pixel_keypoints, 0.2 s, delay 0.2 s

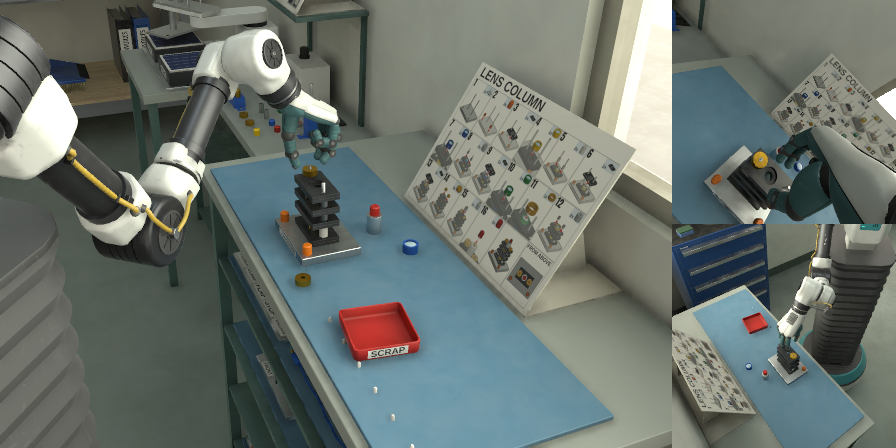R -46 -112 1271, -2 87 50, 82 -27 50, 33, tips 15 23 124, 24 71 126, 6 71 125, -10 40 66, -21 39 59. Base. Camera 1593, 1 -86 -51

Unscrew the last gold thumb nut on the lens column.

R473300530462403531485393528t500500501m500500500r500500500l500500500 B500500500
